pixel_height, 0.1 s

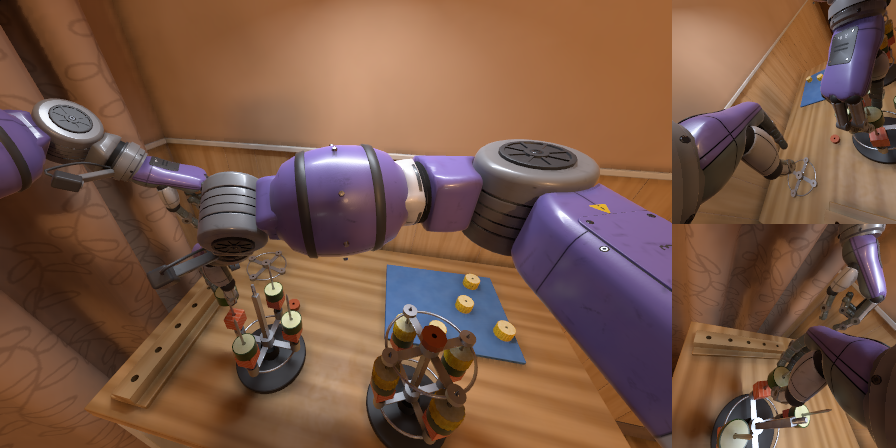R -191 335 282, 0 100 0, -71 0 71, 29, tips 16 25 124, 24 69 125, 6 69 125, -10 43 56. L -261 271 408, 10 99 13, -92 14 -36, 10, tips 15 -29 124, 15 -65 125, 7 -43 74, -10 -40 66. Base. Camera 533, 0 57 82, 100 0 0

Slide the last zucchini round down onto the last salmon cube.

R225291192500500500485t500509498i499496499m500494498r500500500 L204218261500500500501t500501501i500500500m500500500r500500499 B500500500
